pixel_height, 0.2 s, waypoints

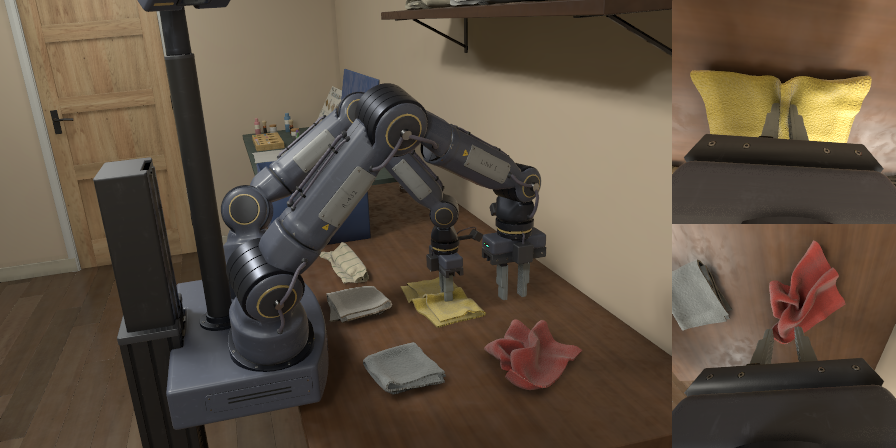R 305 543 1062, -1 100 0, 98 1 22, 30. L 225 693 1363, 1 100 0, 22 0 -98, 12. Base. Camera 711, -3 33 94, 100 8 0

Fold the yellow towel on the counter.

R512290168500500500500 L445291025500500500495 B500500500
